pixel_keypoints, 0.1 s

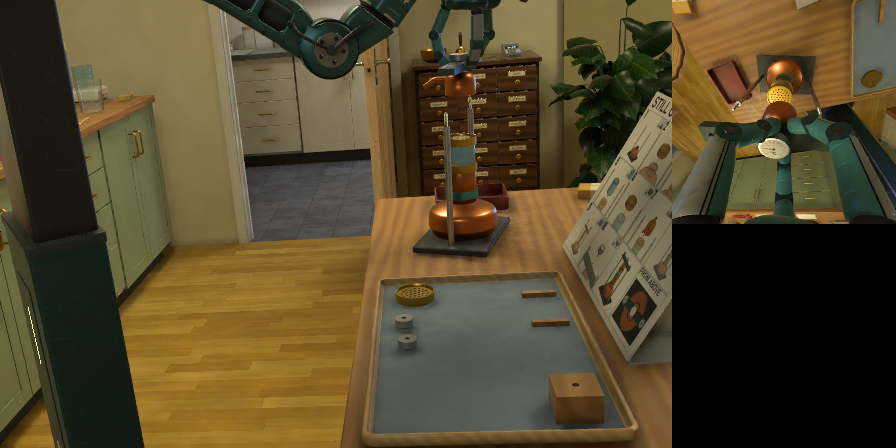R 224 -278 1322, 1 91 42, -79 26 -56, 23, tips 0 -14 151, 12 7 149, -27 16 153. Base. Camera 484, -9 -95 -30

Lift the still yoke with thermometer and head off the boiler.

R636151483638257480626261487t498510495i487505496m529478481 B500500500
